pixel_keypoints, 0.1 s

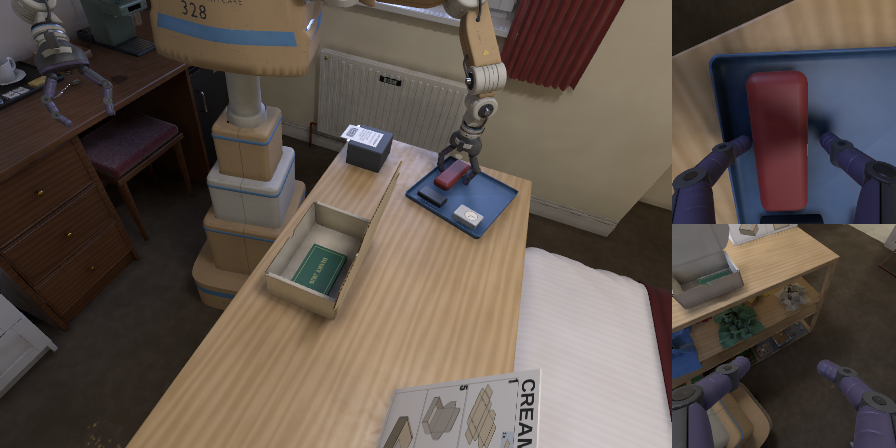R -526 -232 797, 36 92 16, -84 39 -38, 67, tips 0 -42 146, 0 41 146. L 362 -154 1151, -7 68 73, 74 53 -42, 68, tips 0 43 146, 0 -42 147. Base. Camera 736, 7 -68 -73

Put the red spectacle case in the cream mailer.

R226253500277326501228346498t500500500i500499500 L629374499627431502606414496t500488500i500512500
